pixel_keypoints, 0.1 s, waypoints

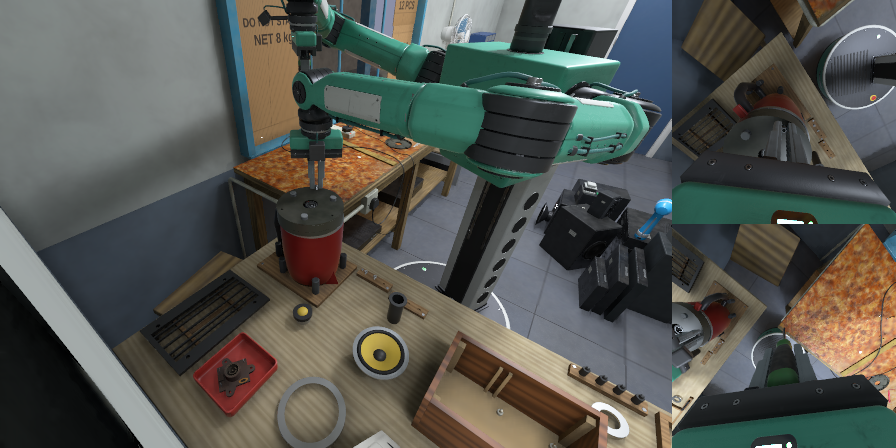R -85 -377 815, -3 79 61, -22 -60 77, 29. L -47 -98 720, -4 79 61, 99 -4 11, 8. Base. Camera 602, 4 -79 -61

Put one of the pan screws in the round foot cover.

R466211500468291513467288486 L479350482484427483476426484 B500500499
